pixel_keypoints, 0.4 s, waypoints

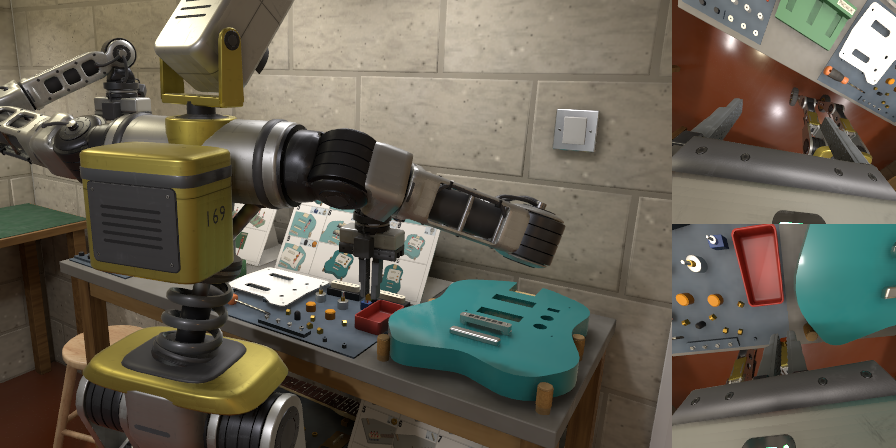R 64 125 1073, -1 97 26, 88 13 -45, 10. L -450 -149 1236, -1 97 26, 93 10 -34, 110. Base. Camera 503, 1 -97 -26

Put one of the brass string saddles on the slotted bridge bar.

R577507491571597494576603489 L287311500 B500500500
